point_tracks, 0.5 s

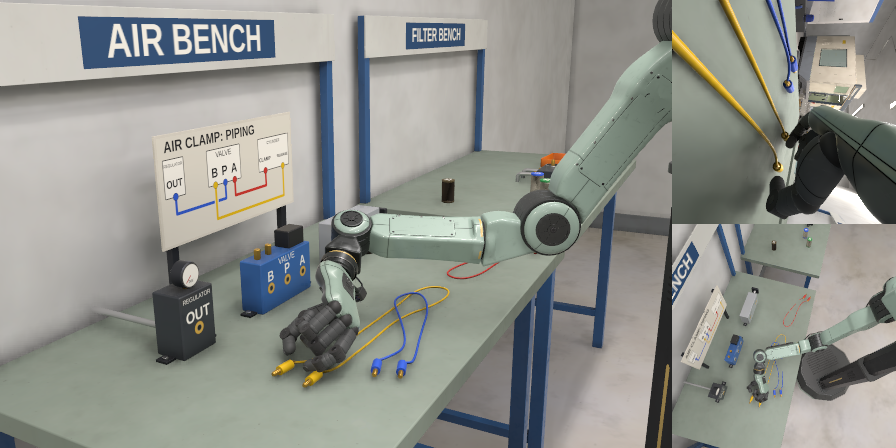R -62 211 1068, -70 67 -25, 49 20 -85, 34, tips 21 20 135, 21 92 136, 8 52 89, -14 48 80. Base. Camera 500, -2 -96 -26
0: (348.2, 303.9, 1.098)
1: (287.6, 351.8, 1.091)
2: (302.7, 364.3, 1.046)
3: (0.021, 0.020, 0.135)
4: (0.021, 0.092, 0.136)
5: (0.008, 0.052, 0.089)
6: (-0.014, 0.048, 0.080)
base: (0.000, 0.000, 0.000)

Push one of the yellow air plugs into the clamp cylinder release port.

0: (339.1, 311.1, 1.091)
1: (279.9, 361.2, 1.078)
2: (292.1, 371.3, 1.041)
3: (0.023, 0.026, 0.129)
4: (0.023, 0.083, 0.131)
5: (0.008, 0.052, 0.090)
